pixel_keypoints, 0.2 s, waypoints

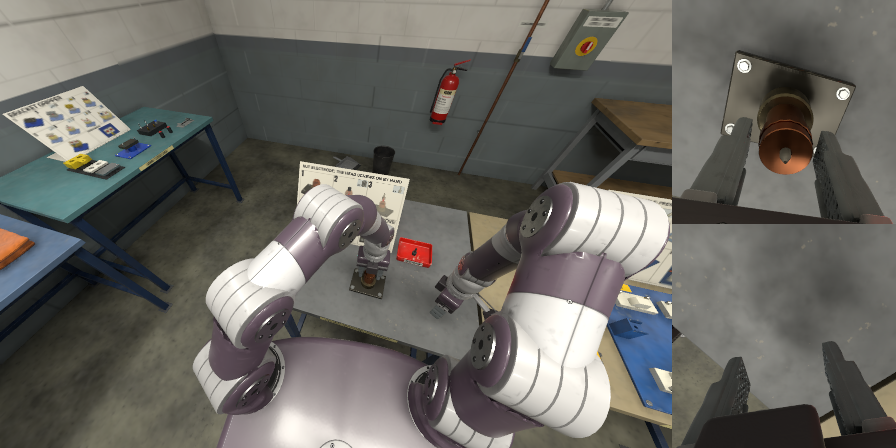R 317 244 671, 0 64 77, 72 -53 45, 59. L 115 168 765, 0 65 76, 98 15 -13, 49. Base. Camera 773, 0 -65 -76

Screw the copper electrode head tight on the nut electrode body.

R620595500598632503609607497 L537543500542569514523576485 B500500500
